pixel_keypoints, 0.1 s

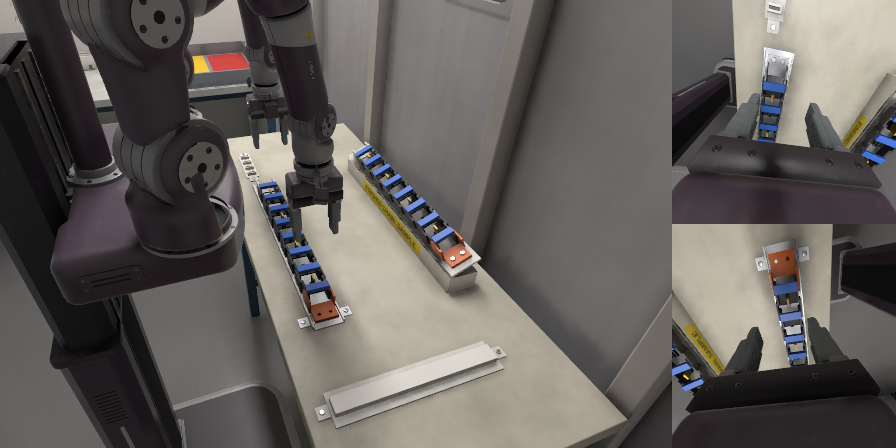R -40 10 834, -1 81 59, -94 20 -28, 64. L -173 -219 1135, -1 81 59, 93 -20 29, 64. Base. Camera 658, 2 -81 -59

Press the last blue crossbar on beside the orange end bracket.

R475407537496481533457492533 L430308501449371501418378501 B500500500
